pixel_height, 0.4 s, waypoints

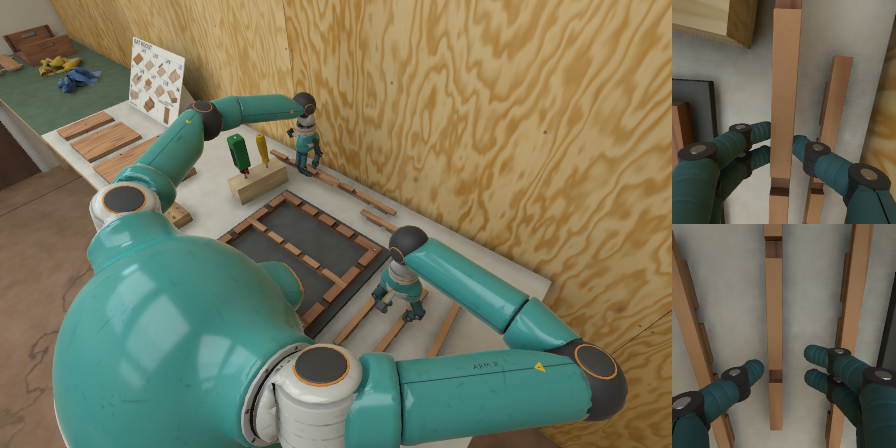R 114 718 395, 0 100 0, -79 0 61, 34, tips 0 -26 145, 12 25 147, -12 25 147. L -110 728 939, 0 100 0, 64 0 76, 12, tips 0 13 145, 12 -16 147, -12 -16 146. Base. Camera 794, -2 73 68, 100 3 0

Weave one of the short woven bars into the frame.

R399314067500505500501t500500500i500500500m500501500 L304133210500494500489t500476487i500522490m500520491 B500500500
